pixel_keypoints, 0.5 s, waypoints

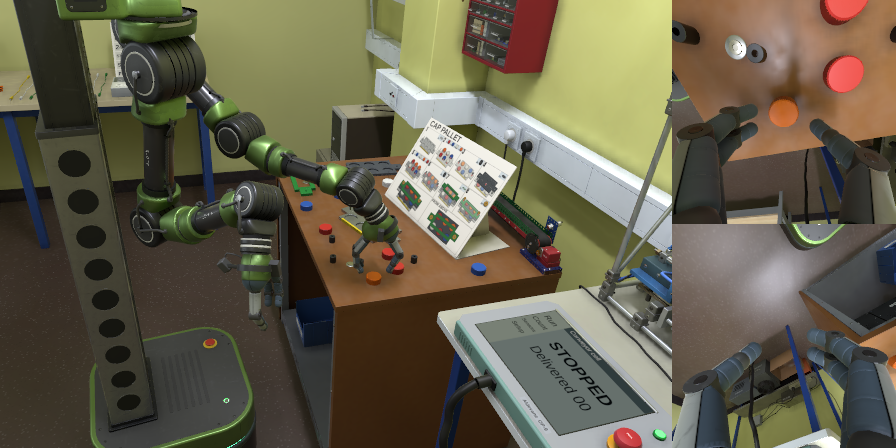R -140 181 1089, 11 83 55, 20 -56 80, 50, tips 0 -34 146, 12 33 146, -12 33 146. L 102 111 1366, -7 86 50, 100 9 -1, 57, tips 0 38 145, 12 -37 147, -12 -37 147. Base. Camera 826, 4 -86 -50

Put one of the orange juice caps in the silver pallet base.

R421561500426648498437610503t500500500i500500500m500500500 L542515510553575510521571509t500500500i500500500m500500500
